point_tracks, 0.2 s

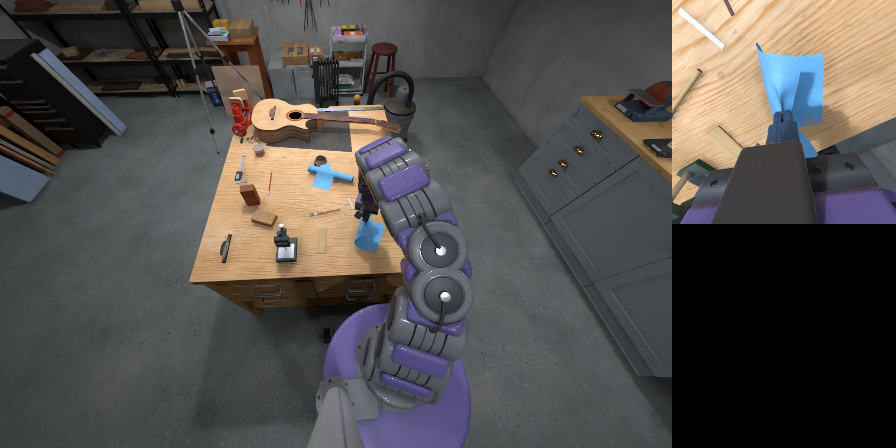R 132 -27 979, 3 53 84, 94 26 -20, 2. Base. Head -4 58. Camera 1850, 0 -53 -85
0: (367.6, 199.8, 0.878)
1: (362.7, 216.2, 0.981)
2: (367.5, 217.5, 0.977)
base: (0.000, 0.000, 0.000)
head: (-0.069, 1.012)

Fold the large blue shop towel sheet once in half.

0: (371.4, 203.3, 0.880)
1: (366.0, 219.1, 0.984)
2: (370.6, 220.4, 0.980)
